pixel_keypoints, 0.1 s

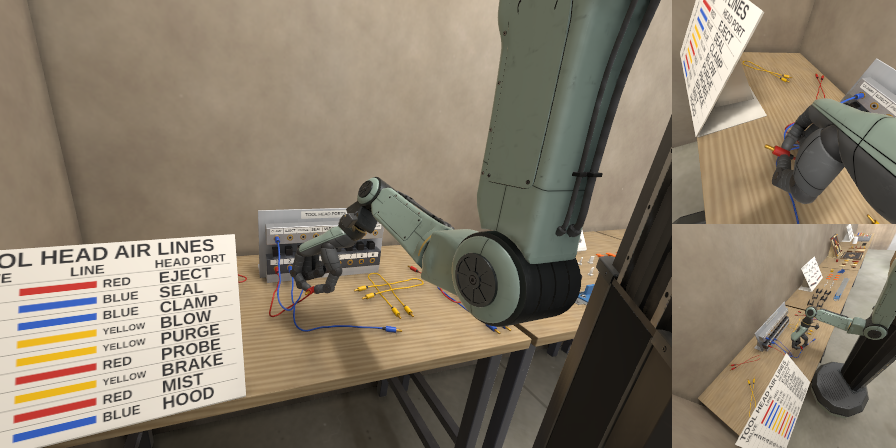R -54 158 686, -12 99 0, -86 -10 49, 1, tips 22 41 128, 24 68 131, 8 54 76, -13 51 68. Base. Camera 491, 6 -94 -32

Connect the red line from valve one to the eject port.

R484512517476589514472587513t501505498i501495497m500500500r500500500
